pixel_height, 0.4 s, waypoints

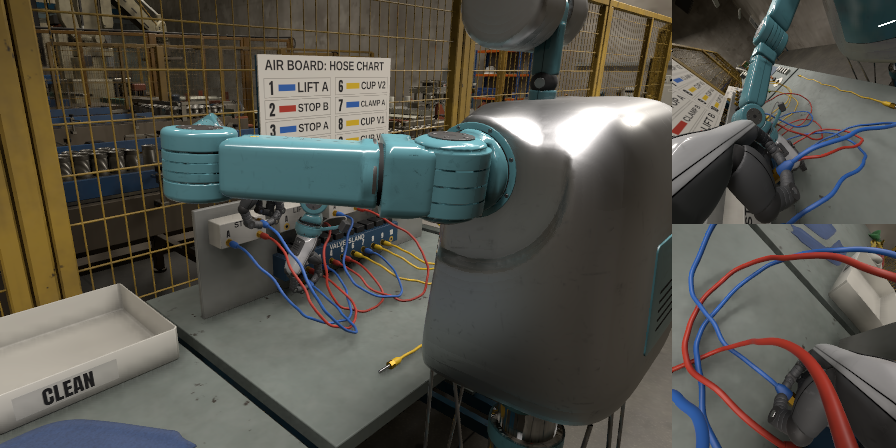R -63 500 1063, 27 91 32, -72 41 -56, 1, tips 19 35 106, 18 58 107, 7 45 62. L -149 307 930, -2 100 2, -72 0 -70, 2, tips 18 -35 106, 19 -58 107, 6 -45 62. Base. Camera 541, 0 30 95, 100 0 0

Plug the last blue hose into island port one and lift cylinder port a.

R310286042500500500499t503518490i504482489m500499501 L262228235500498500499t502483491i504518488m500500500 B500500500
